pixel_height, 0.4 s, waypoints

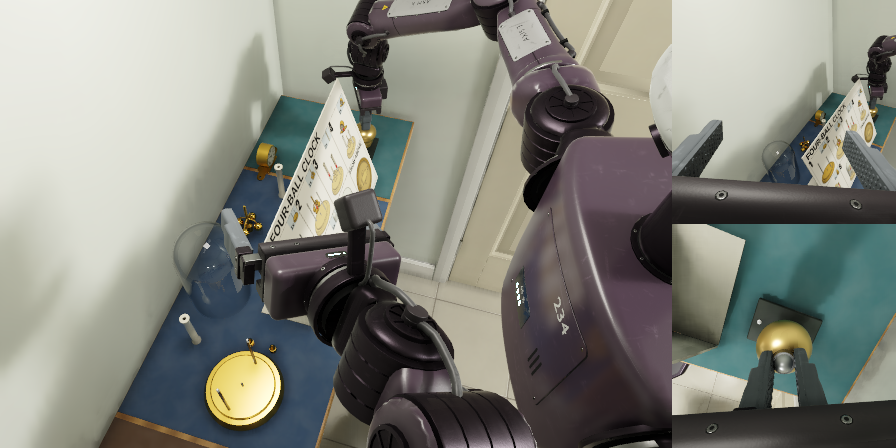R 66 914 933, 0 100 0, -15 0 99, 18. L -46 424 302, -40 36 84, 91 27 31, 110. Base. Camera 1017, 0 82 57, 100 0 0

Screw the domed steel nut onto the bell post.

R364122099499501500492 L289216592 B500500500
